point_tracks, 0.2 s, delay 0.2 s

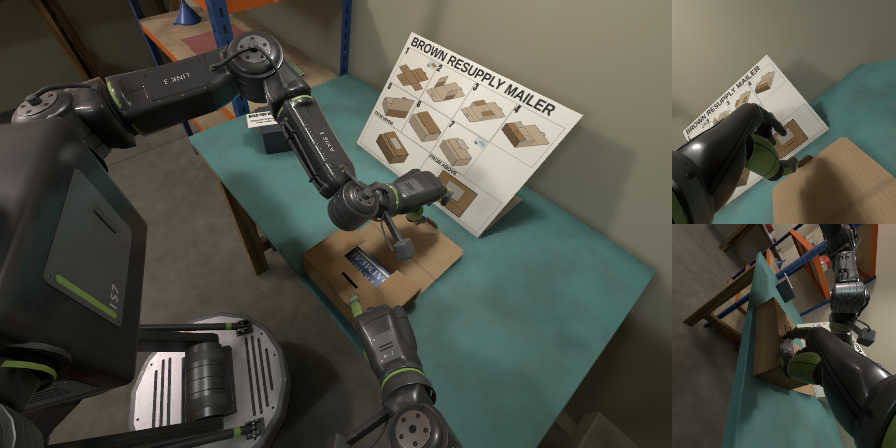R 71 180 542, 17 16 97, -41 -89 22, 0, tips 33 78 94, 29 110 122, 6 40 64, -10 38 59, -22 38 54. L 198 -28 638, 44 29 85, -75 64 17, 24, tips 15 -20 124, 15 -74 125, 6 -43 74, -10 -40 66, -21 -39 59. Base. Camera 591, 3 -59 -80
0: (372.3, 340.5, 0.426)
1: (378.6, 332.1, 0.540)
2: (373.5, 321.1, 0.544)
3: (0.033, 0.078, 0.094)
4: (0.029, 0.110, 0.122)
5: (0.006, 0.040, 0.064)
6: (-0.010, 0.038, 0.059)
7: (-0.022, 0.038, 0.054)
10: (419.6, 186.2, 0.536)
11: (423.3, 216.1, 0.641)
12: (440.5, 202.1, 0.634)
13: (0.015, -0.020, 0.124)
14: (0.015, -0.074, 0.125)
15: (0.006, -0.043, 0.074)
16: (-0.010, -0.040, 0.066)
17: (-0.021, -0.039, 0.059)
base: (0.000, 0.000, 0.000)

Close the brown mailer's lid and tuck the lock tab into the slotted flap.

0: (370.5, 341.6, 0.436)
1: (378.5, 336.3, 0.548)
2: (373.4, 325.5, 0.554)
3: (0.032, 0.078, 0.095)
4: (0.029, 0.084, 0.127)
5: (0.005, 0.040, 0.064)
10: (441.6, 175.2, 0.547)
11: (429.2, 214.9, 0.648)
12: (447.0, 204.6, 0.650)
13: (0.016, -0.020, 0.124)
14: (0.016, -0.073, 0.125)
16: (-0.010, -0.040, 0.065)
